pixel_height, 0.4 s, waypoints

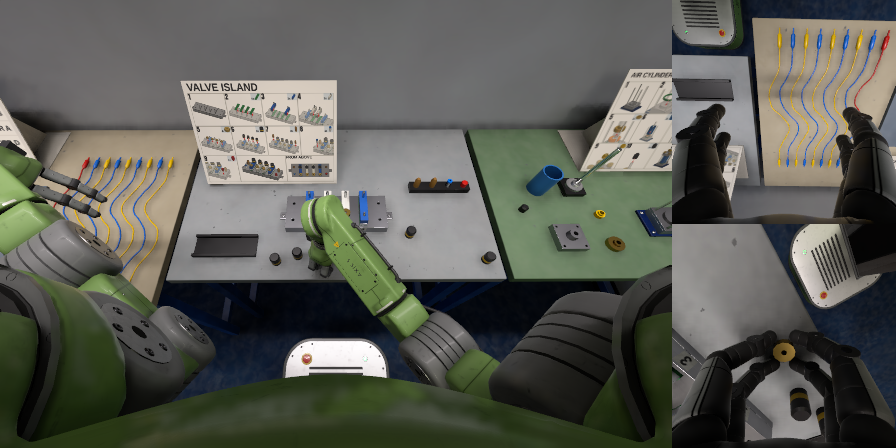R -23 729 267, 0 100 0, -50 0 -87, 13, tips 18 -15 146, 18 14 145, -18 13 145, -18 -13 145. L -573 494 305, 0 100 0, -100 0 0, 126, tips 18 74 147, 18 -74 147, -18 -74 147, -18 74 147. Base. Head 0 62. Camera 746, 0 88 47, 100 0 0

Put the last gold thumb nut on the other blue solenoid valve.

R326261017500500500495t500503501i500498501m500498501r500502502 L060204252 B500500500 E500500
